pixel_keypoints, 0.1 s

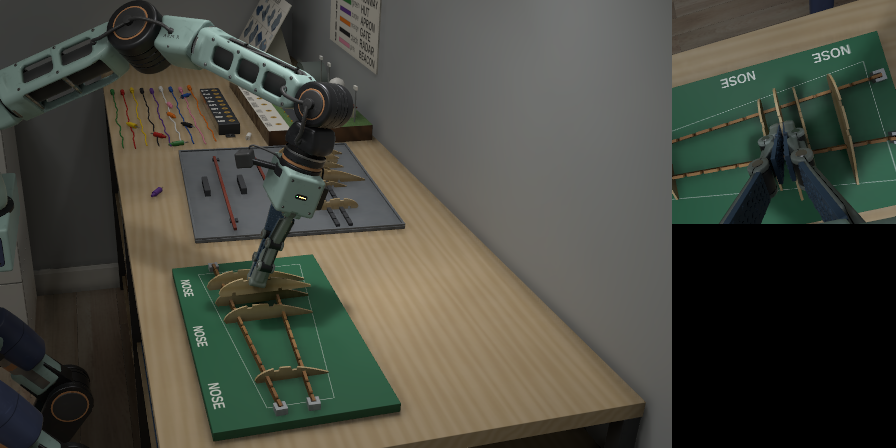R -118 76 1280, -36 88 31, -29 -42 86, 2. Base. Camera 1537, 3 -91 -42

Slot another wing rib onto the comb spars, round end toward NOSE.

R449482502423589503421581500 B500500500
